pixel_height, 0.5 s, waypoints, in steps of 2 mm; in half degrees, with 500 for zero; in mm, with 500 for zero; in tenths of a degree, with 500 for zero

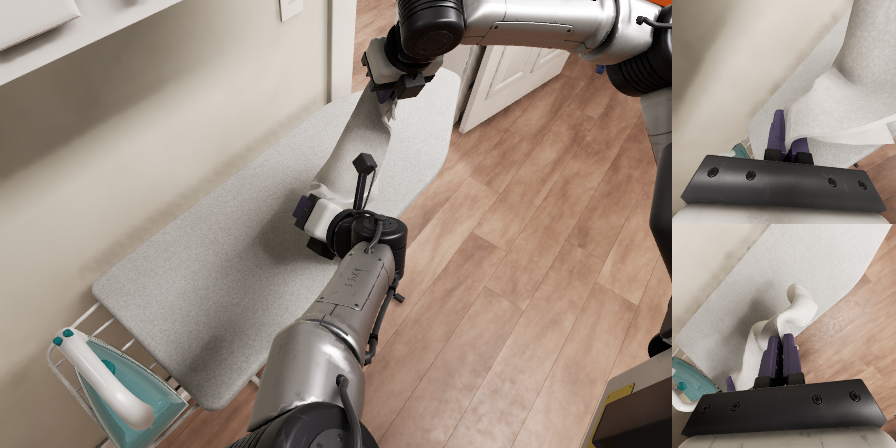R 86 411 558, -17 90 41, 95 3 32, 4. L -37 537 413, -59 41 69, 67 73 14, 3. Base. Camera 1640, 2 81 58, 100 -2 0

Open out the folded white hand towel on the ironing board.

R374094601505463501496 L266203578473506527497 B500500500
